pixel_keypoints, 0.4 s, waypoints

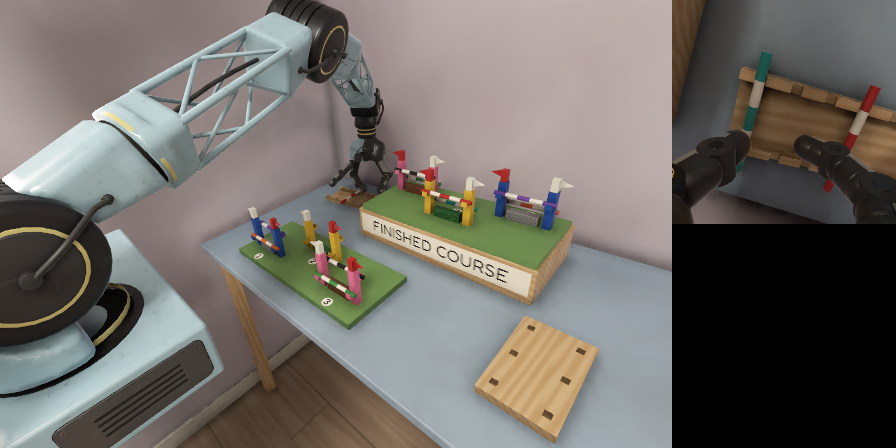R 113 -126 1157, 9 86 51, -90 -15 41, 35, tips 0 -40 176, 30 124 157, 0 18 178, -30 125 157. Base. Camera 544, -12 -86 -50

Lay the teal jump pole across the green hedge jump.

R538398484544451486535447485t500517500i500500500m500499500r500500500 B500500500
